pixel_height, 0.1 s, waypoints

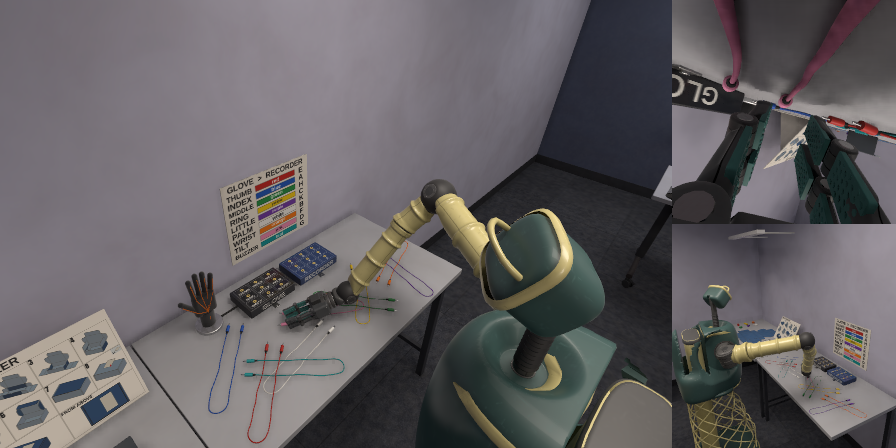R -137 1111 972, -91 32 -27, 28 -1 -96, 35. Base. Camera 1152, 2 58 82, 100 -3 0

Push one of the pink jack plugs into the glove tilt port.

R287318032499500501500 B500500500
